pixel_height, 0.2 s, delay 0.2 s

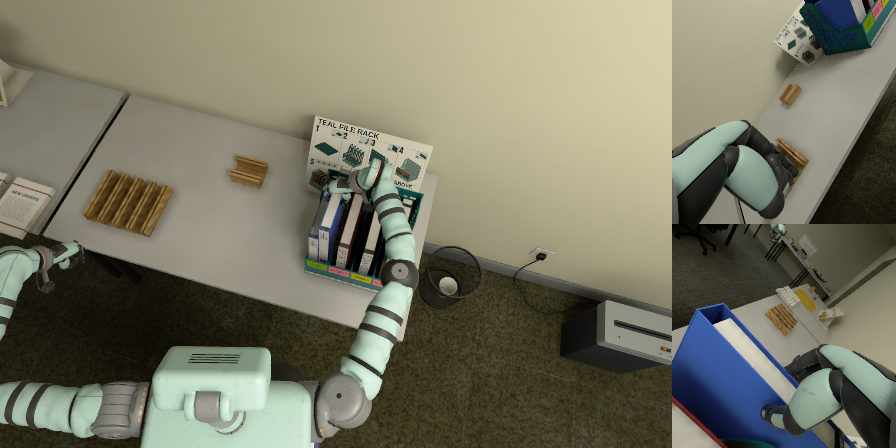R 61 1192 652, -3 100 1, -96 -3 26, 26, tips 14 22 104, 18 61 105, 4 60 105. L -645 1211 451, 0 100 0, -51 0 -86, 0, tips 18 -37 67, 15 -40 105, 6 -37 62. Base. Camera 1523, 5 90 43, 100 -5 0

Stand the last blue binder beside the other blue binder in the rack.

R334206293500500500485t502524490i499486496m500489496 L080260313500500500500t500500501i500500500m500500500 B500500500
